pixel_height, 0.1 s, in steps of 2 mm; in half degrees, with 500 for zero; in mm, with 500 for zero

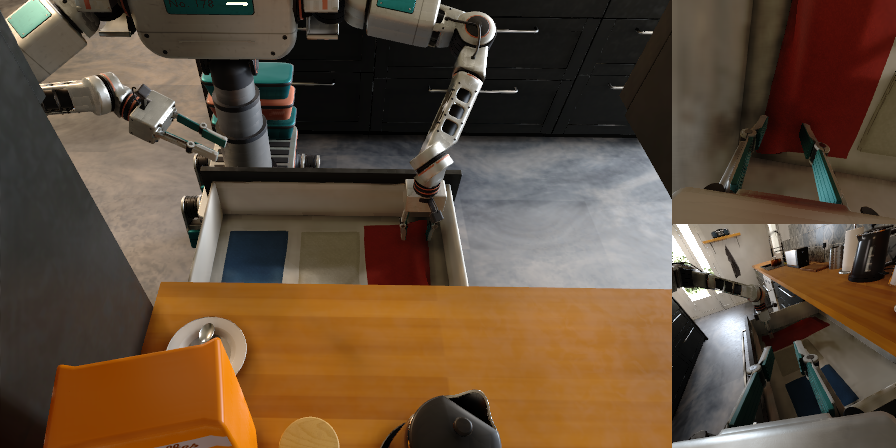R -274 756 847, 90 36 -25, -27 2 -96, 36. L 223 1052 832, 0 100 0, -100 0 2, 55. Camera 1791, 0 77 63, 100 0 0

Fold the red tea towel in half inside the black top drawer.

R213145518500500500500 L411233367500500500505
